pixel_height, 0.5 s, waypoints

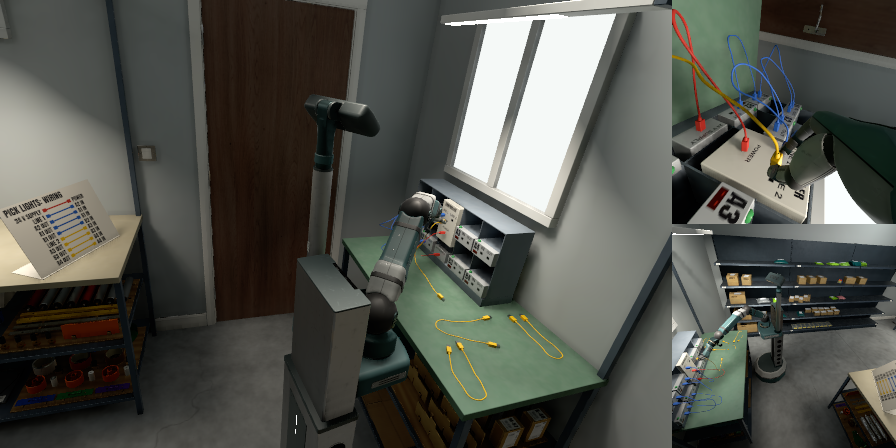R 552 640 1551, 79 51 34, -39 0 92, 4, tips 16 32 124, 16 59 125, 7 45 62. Base. Camera 918, 4 41 91, 100 -10 0

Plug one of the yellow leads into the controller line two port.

R441219278500500500496t501509498i501491497m500500500 B500500500
